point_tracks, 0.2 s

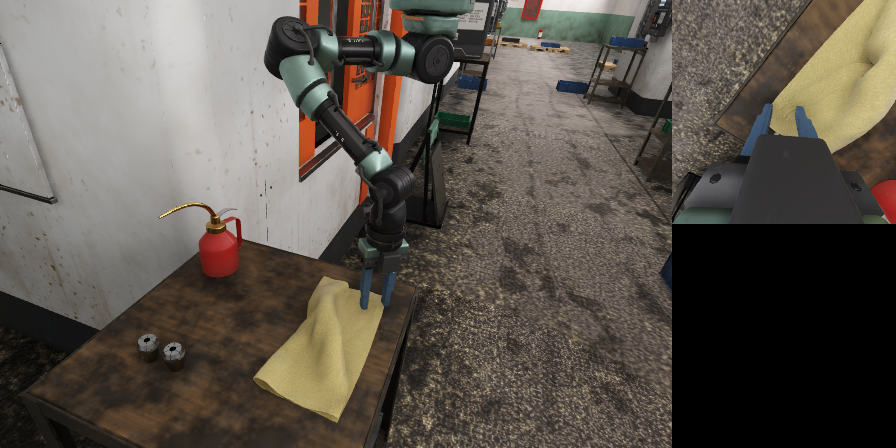R 75 148 760, -7 86 51, -96 9 -28, 33. Camera 1412, 5 -86 -51
0: (381.7, 248.4, 0.699)
1: (386.5, 297.6, 0.768)
2: (360.9, 301.7, 0.753)

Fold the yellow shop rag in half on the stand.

0: (381.1, 252.5, 0.704)
1: (386.0, 301.1, 0.772)
2: (360.5, 305.2, 0.757)
